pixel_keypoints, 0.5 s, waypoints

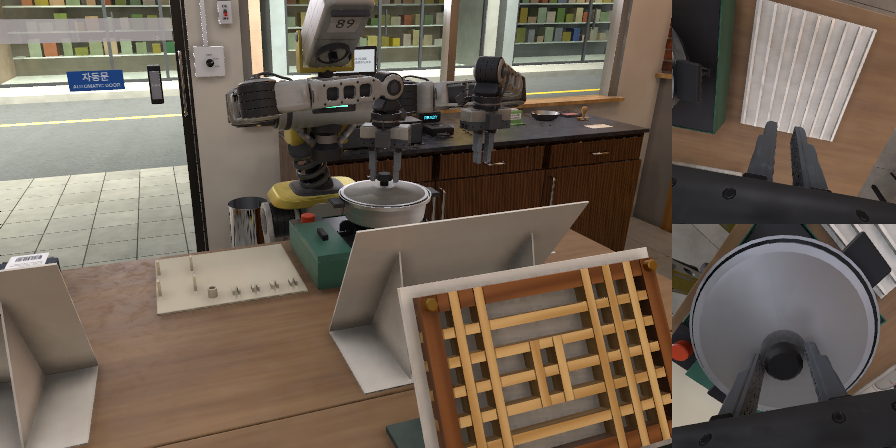R 115 -113 1293, 1 93 36, 96 9 -25, 43. L 359 -163 1346, 1 93 36, 95 -12 28, 16. Base. Camera 564, -1 -93 -36

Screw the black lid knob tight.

R548352500538432477555424522 L648327500
